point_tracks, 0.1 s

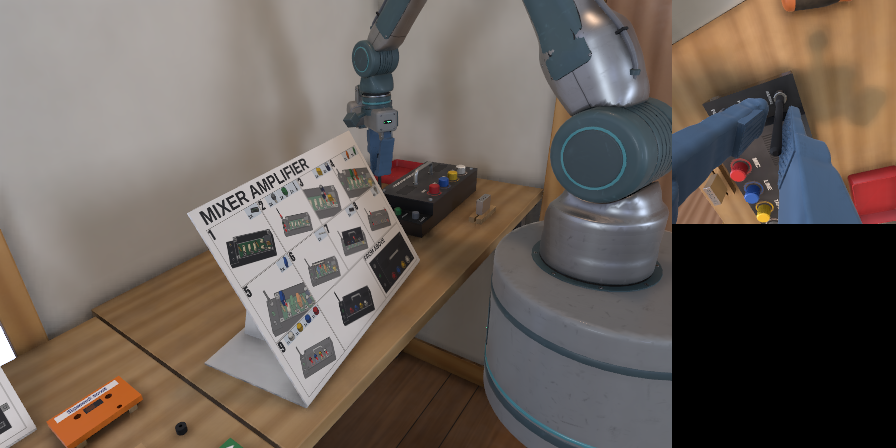R 99 -126 1051, 7 90 43, -30 -39 87, 17. Base. Camera 1282, -7 -90 -43
0: (376.0, 117.7, 1.000)
1: (380.5, 171.5, 1.035)
2: (374.4, 167.0, 1.067)
base: (0.000, 0.000, 0.000)

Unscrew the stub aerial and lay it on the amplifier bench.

0: (377.4, 117.8, 1.000)
1: (378.3, 171.8, 1.035)
2: (379.1, 166.7, 1.068)
base: (0.000, 0.000, 0.001)
